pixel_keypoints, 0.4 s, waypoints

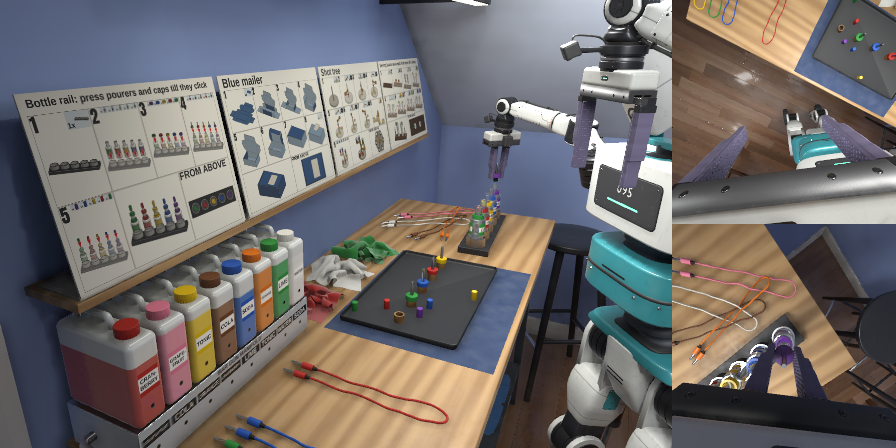R 601 -184 1920, -3 91 42, 95 -11 29, 30. L 456 -93 875, 0 94 34, -12 -34 93, 128. Base. Camera 1548, 0 -94 -34

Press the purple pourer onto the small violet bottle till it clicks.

R663384502653431503661430502 L776311500 B500500500
